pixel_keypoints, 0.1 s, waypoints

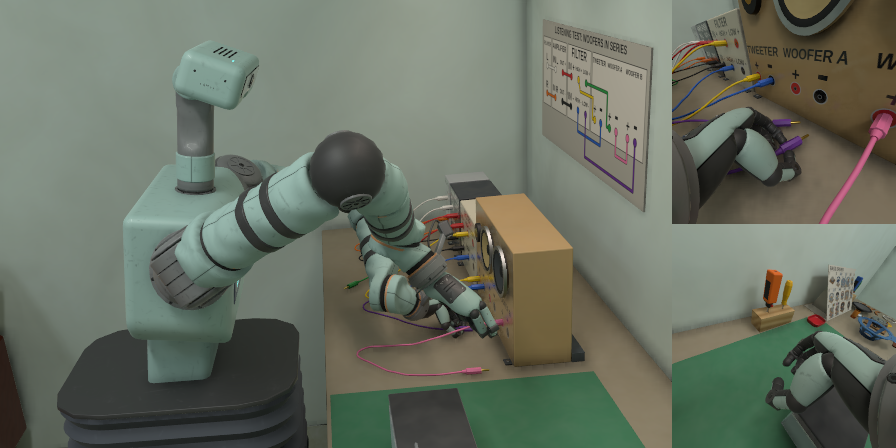R 229 167 1187, 45 72 53, 47 31 -83, 12, tips 14 23 90, 14 56 92, 5 37 62. L 270 228 1597, 68 73 -1, -38 34 -86, 4, tips 15 -27 91, 15 -51 92, 5 -36 62. Base. Camera 1562, -9 -94 -33

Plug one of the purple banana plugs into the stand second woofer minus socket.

R616580500639653498650663501t500500500i500500500m500500500 L588597501625664499628654502t499503500i500505500m500500500 B500499500
